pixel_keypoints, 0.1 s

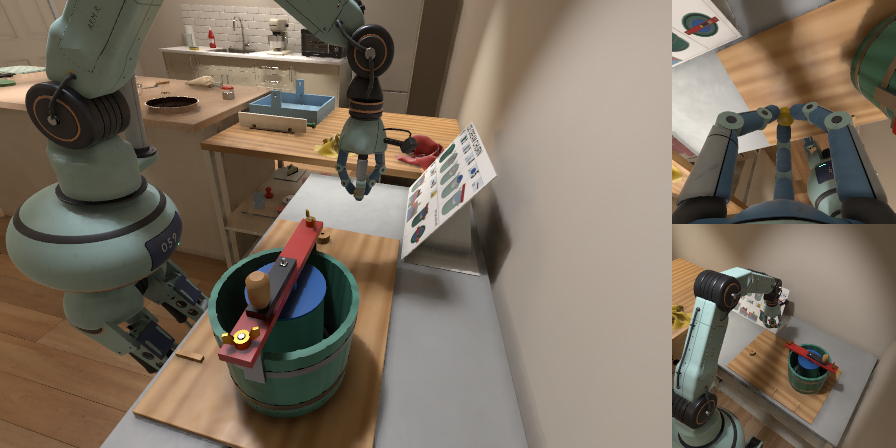R 48 -70 632, -3 83 56, -89 23 -39, 14, tips 0 -14 146, 14 8 146, -13 7 146. Base. Camera 1295, 4 -83 -56

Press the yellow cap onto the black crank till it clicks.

R519349407519443413510446421t500510495i487493493m513493493 B500500500
